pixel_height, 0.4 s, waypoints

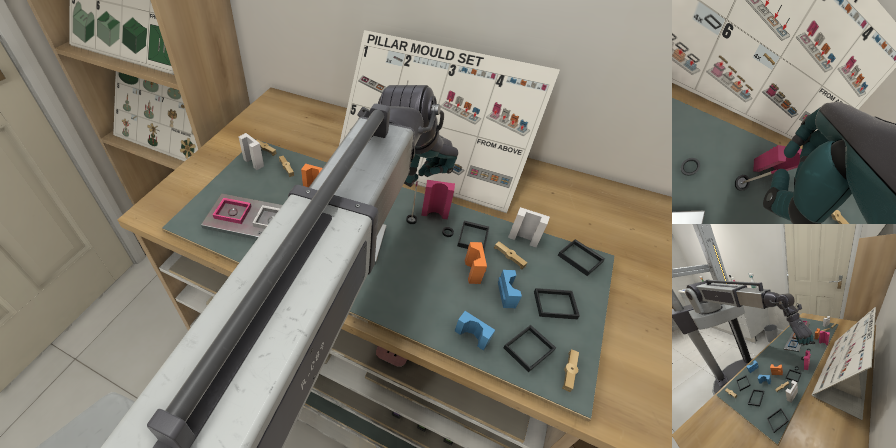R 146 583 645, -7 100 -7, 67 10 73, 3, tips 18 32 104, 18 64 105, 6 36 87, -9 32 79, -18 32 70. Base. Camera 710, -2 74 67, 100 3 0

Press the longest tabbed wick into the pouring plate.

R416190101501500499497t500505500i501495499m500500500r500500499l500500501 B500500500
